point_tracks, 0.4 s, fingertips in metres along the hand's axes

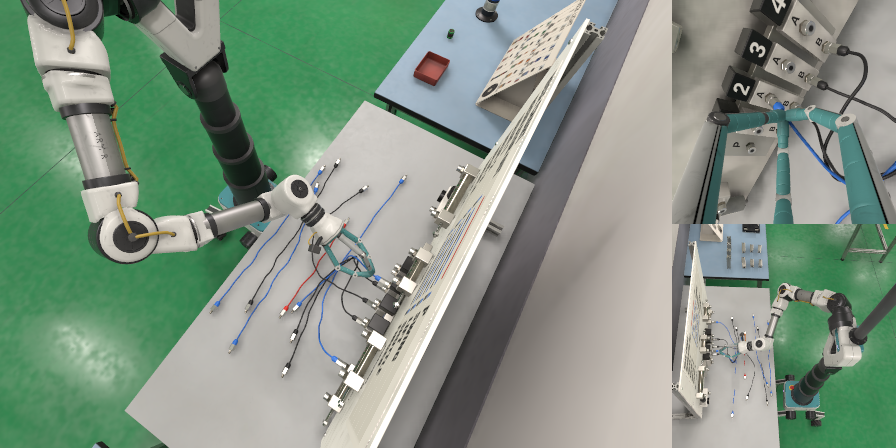R 91 127 924, 68 69 26, -41 6 91, 0, tips 0 -3 197, 4 4 198, -6 2 198. Base. Camera 1038, 2 -39 -92
0: (338.6, 240.6, 0.892)
1: (371.2, 271.5, 0.915)
2: (367.4, 270.9, 0.933)
3 thumb: (0.000, -0.003, 0.197)
4 index: (0.004, 0.004, 0.198)
5 middle: (-0.006, 0.002, 0.198)
base: (0.000, 0.000, 0.000)

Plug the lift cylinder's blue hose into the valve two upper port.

0: (338.2, 240.5, 0.893)
1: (372.7, 271.6, 0.907)
2: (365.2, 270.6, 0.942)
3 thumb: (0.000, -0.016, 0.199)
4 index: (0.015, 0.008, 0.199)
5 middle: (-0.014, 0.009, 0.200)
